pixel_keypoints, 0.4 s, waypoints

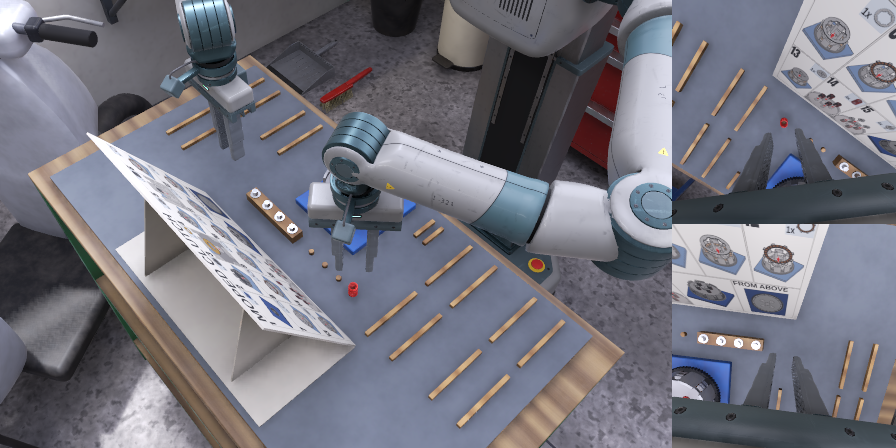R -187 -139 1094, 0 59 81, -65 -61 45, 26. L 29 59 960, 1 59 81, -100 -4 5, 36. Camera 909, -1 -59 -81

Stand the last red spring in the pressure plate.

R385308500 L518504517500569514535571514
